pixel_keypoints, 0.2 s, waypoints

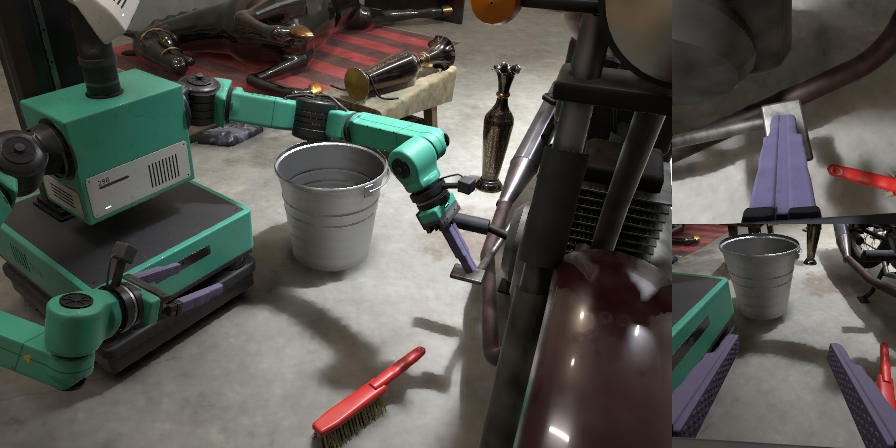R -231 90 973, 47 -16 87, 85 33 -40, 80. L 250 78 1128, 50 85 19, -51 46 -73, 0. Camera 921, 0 -84 -54

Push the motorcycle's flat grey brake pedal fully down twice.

R302612500335566500382600500 L601499514627582514631574514
